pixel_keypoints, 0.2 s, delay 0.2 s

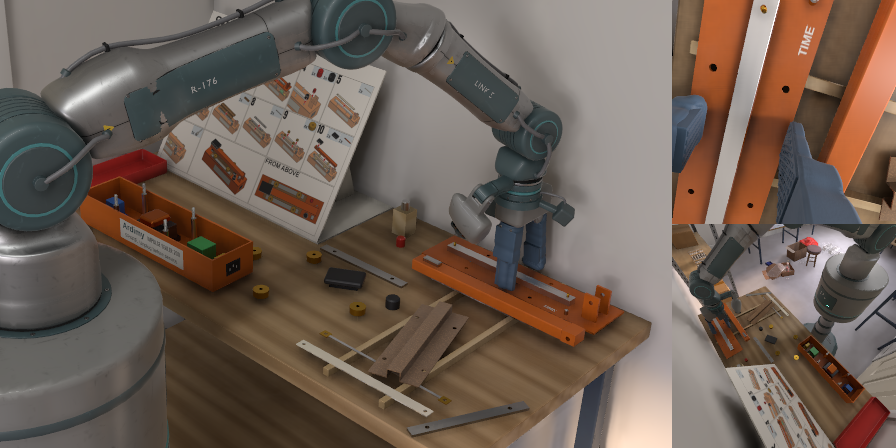R 259 83 1693, -4 88 47, -69 32 -65, 59. Base. Camera 895, 4 -88 -47

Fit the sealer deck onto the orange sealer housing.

R674488502680580501650607501
